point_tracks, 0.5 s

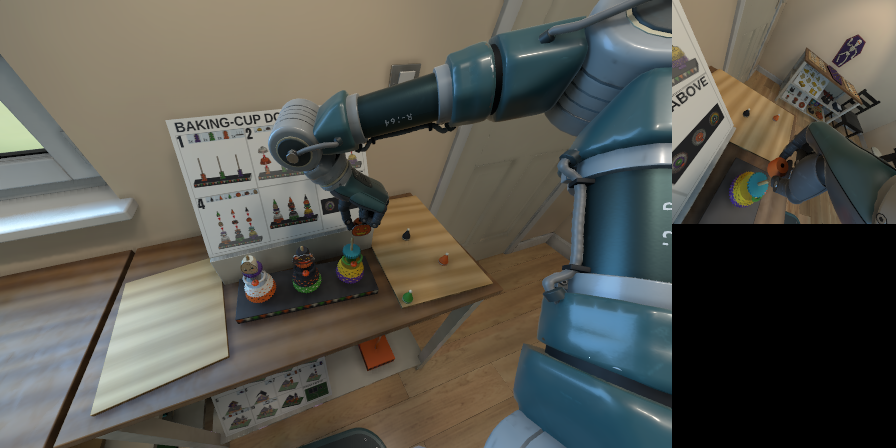R 51 -2 461, -1 70 71, 99 -10 11, 13, tips 14 26 125, 15 64 126, 6 44 66, -10 41 59, -22 41 53. Base. Head -14 43. Camera 1281, 0 -73 -69
0: (365.9, 171.4, 0.376)
1: (352.0, 222.9, 0.459)
2: (367.8, 221.3, 0.463)
3: (0.014, 0.026, 0.125)
4: (0.015, 0.064, 0.126)
5: (0.006, 0.044, 0.066)
6: (-0.010, 0.041, 0.059)
7: (-0.022, 0.041, 0.053)
base: (0.000, 0.000, 0.000)
head: (-0.251, 0.752)

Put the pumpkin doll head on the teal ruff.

0: (358.5, 177.7, 0.380)
1: (349.2, 227.5, 0.464)
2: (358.5, 226.0, 0.467)
3: (0.015, 0.032, 0.123)
4: (0.016, 0.057, 0.124)
5: (0.006, 0.044, 0.067)
7: (-0.021, 0.040, 0.054)
